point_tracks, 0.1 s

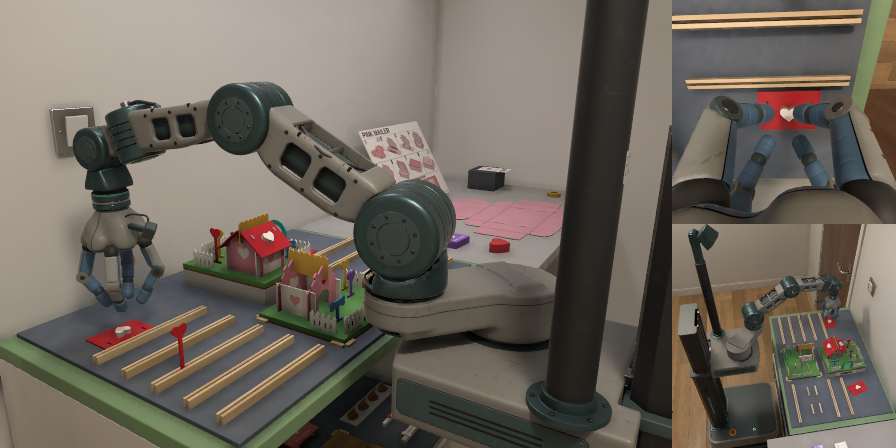R -371 126 976, 2 96 27, -99 7 -15, 37, tips 0 -28 157, 28 0 157, 0 28 157, -28 0 157. Base. Camera 470, 0 -96 -27
0: (114.4, 229.3, 0.943)
1: (140.2, 293.6, 0.980)
2: (106.3, 296.4, 0.972)
3: (0.000, -0.028, 0.157)
4: (0.028, 0.000, 0.157)
5: (0.000, 0.028, 0.157)
6: (-0.028, 0.000, 0.157)
base: (0.000, 0.000, 0.000)

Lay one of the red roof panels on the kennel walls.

0: (111.7, 239.6, 0.948)
1: (136.5, 303.3, 0.986)
2: (102.5, 305.9, 0.976)
6: (-0.029, 0.000, 0.157)
